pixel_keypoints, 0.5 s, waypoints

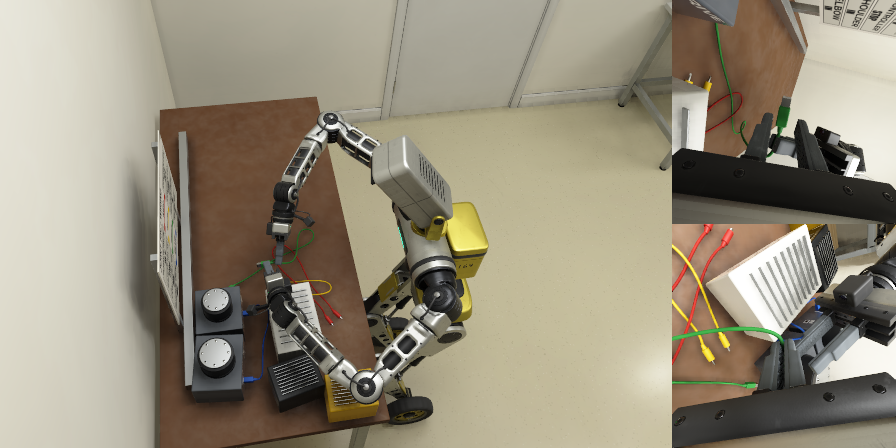R -175 111 1769, -11 99 12, -1 12 -99, 4. L -205 138 1743, -33 -53 78, -8 -81 -58, 28. Base. Camera 1704, 5 -58 -81

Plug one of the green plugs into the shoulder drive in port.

R446495500443552497442554503 L439598512429552512431568510
